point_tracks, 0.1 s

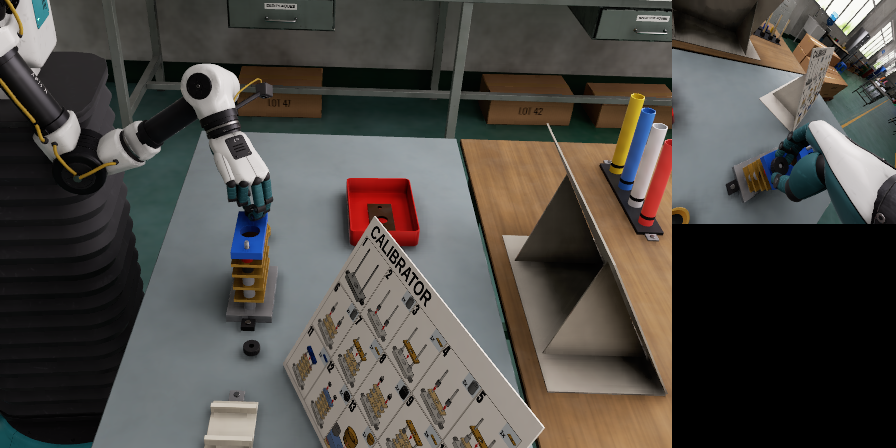R -147 -28 1261, -3 81 59, 60 48 -64, 19, tips 15 29 124, 24 63 126, 5 62 125, -10 42 56, -22 42 51. Base. Camera 1683, 3 -81 -58
0: (248.4, 147.4, 1.191)
1: (245.7, 201.9, 1.274)
2: (257.2, 212.1, 1.249)
3: (0.015, 0.029, 0.124)
4: (0.024, 0.063, 0.126)
5: (0.005, 0.062, 0.125)
6: (-0.010, 0.042, 0.056)
7: (-0.022, 0.042, 0.051)
base: (0.000, 0.000, 0.000)

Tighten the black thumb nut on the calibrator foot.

0: (248.6, 147.6, 1.191)
1: (249.1, 203.5, 1.270)
2: (254.1, 210.6, 1.253)
3: (0.018, 0.057, 0.113)
4: (0.021, 0.046, 0.120)
5: (0.005, 0.049, 0.119)
6: (-0.010, 0.043, 0.056)
7: (-0.021, 0.041, 0.051)
